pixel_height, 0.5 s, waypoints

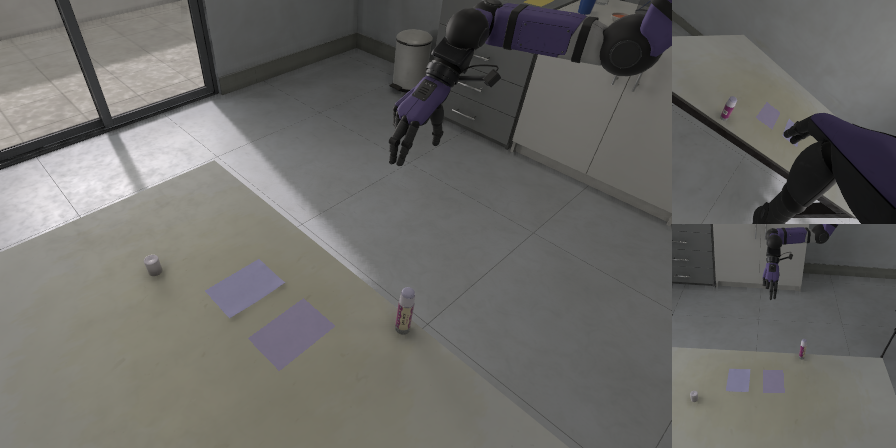R 163 504 783, 0 100 0, -77 0 -63, 93, tips 15 -10 122, 24 103 119, 6 105 123, -9 31 79, -18 32 71. Base. Camera 771, 0 67 74, 100 0 0

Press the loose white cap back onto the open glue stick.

R416149267500500500500t500500500i500500500m500500500r500500500l500500500 B603504460
